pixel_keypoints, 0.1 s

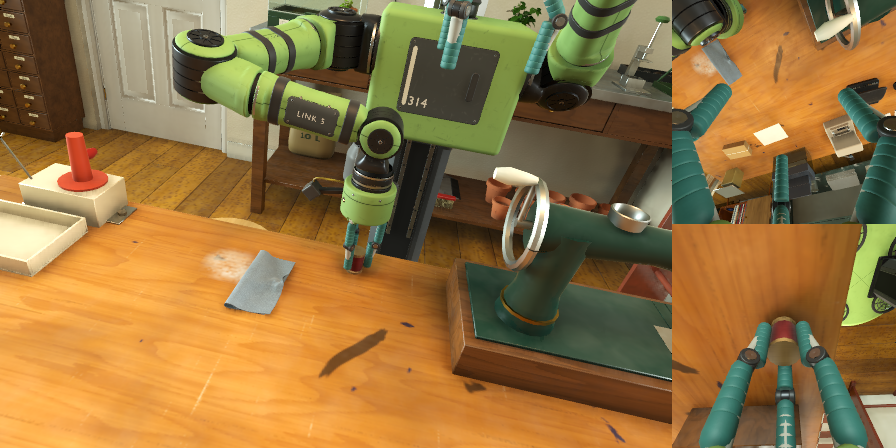R 35 58 752, -14 83 53, -31 -55 78, 28. L 140 -163 440, -13 83 53, 98 20 -7, 102. Camera 472, 13 -83 -53

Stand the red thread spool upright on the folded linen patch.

R531459500523558505515539495 L677097500
